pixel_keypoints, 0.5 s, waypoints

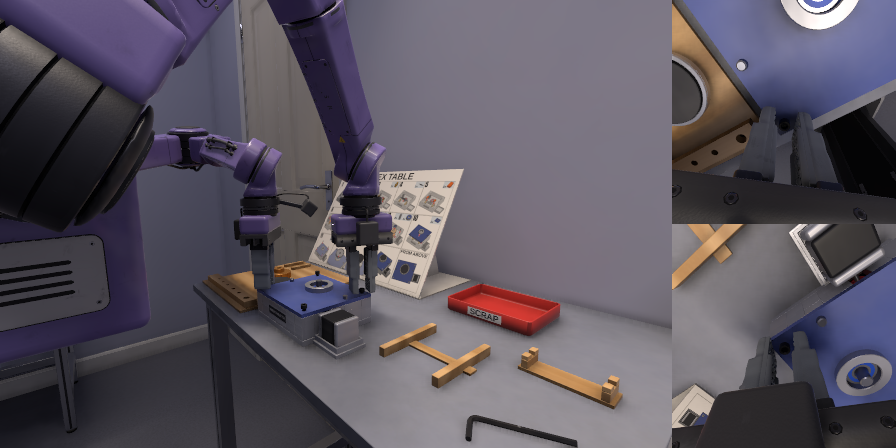R 45 105 577, 3 99 14, -98 5 -20, 18. L -132 103 617, 2 99 14, -7 14 -99, 18. Base. Camera 253, -2 -99 -14

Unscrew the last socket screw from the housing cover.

R523486500528586507521591494 L425486500430583517426580483 B500500500
